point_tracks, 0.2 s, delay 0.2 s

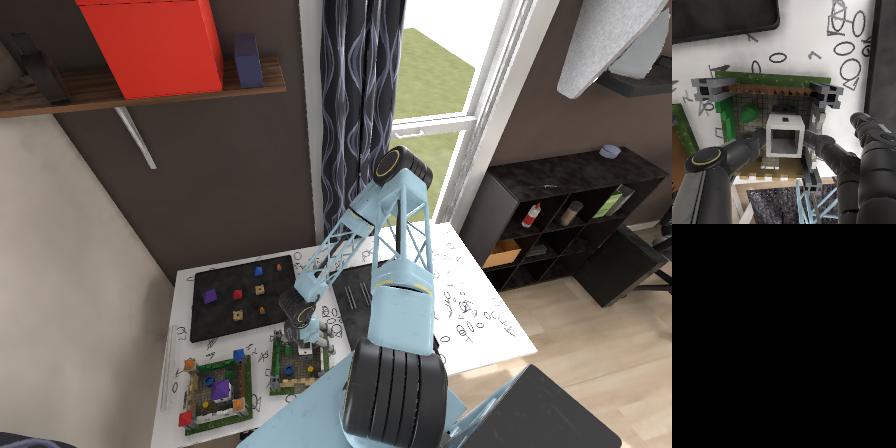R -110 424 1075, 0 70 72, 100 -6 5, 40, tips 0 -32 175, 30 95 176, 0 31 178, -30 96 175. Base. Camera 1168, 0 -69 -72
0: (301.0, 327.9, 0.989)
1: (295.3, 343.9, 1.074)
2: (312.3, 342.6, 1.077)
3: (0.000, -0.032, 0.175)
4: (0.030, 0.095, 0.176)
5: (0.000, 0.031, 0.178)
6: (-0.030, 0.096, 0.175)
base: (0.000, 0.000, 0.000)

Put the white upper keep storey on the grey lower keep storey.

0: (301.1, 328.8, 0.994)
1: (297.6, 344.6, 1.078)
2: (310.3, 343.6, 1.081)
3: (0.000, -0.017, 0.171)
5: (0.000, 0.007, 0.171)
